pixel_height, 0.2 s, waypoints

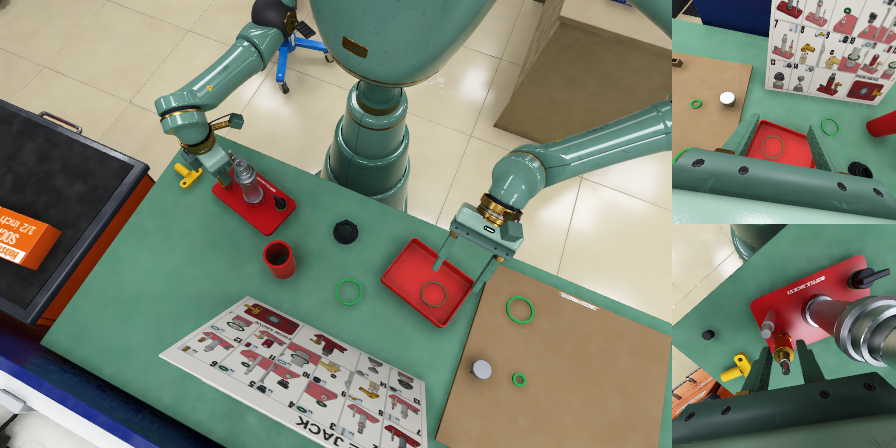R -260 771 430, 7 100 -3, 67 -7 -74, 34. L 226 674 169, -38 67 -64, -86 0 51, 67. Base. Camera 853, 1 93 37, 100 -1 0

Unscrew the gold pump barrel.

R220172083500500500466 L456273179
